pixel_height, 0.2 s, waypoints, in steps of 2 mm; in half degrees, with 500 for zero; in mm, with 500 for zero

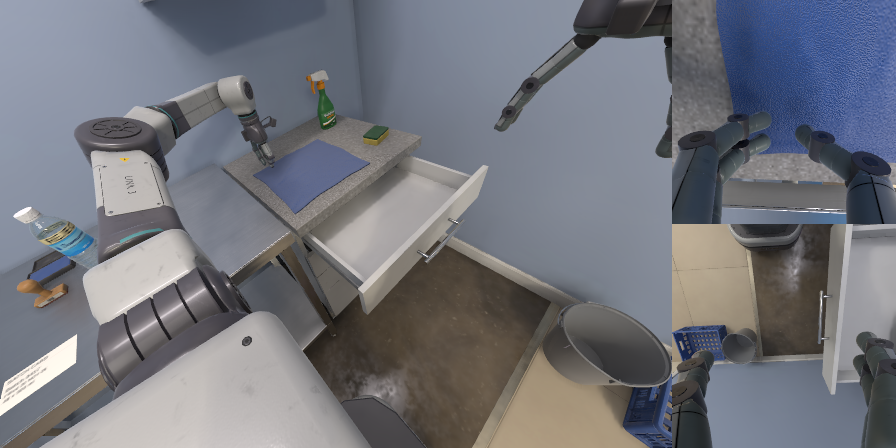R 261 167 265, 0 100 0, -67 0 74, 126, tips 0 -75 146, 12 74 147, -12 74 147. L -322 393 723, -2 100 3, 64 4 -76, 22, tips 0 19 144, 12 -19 145, -12 -20 145. Camera 1318, -13 72 68, 98 18 0

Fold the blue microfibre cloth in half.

R577127576500500500500 L258164463500501501494t500494498i500504499m500505499
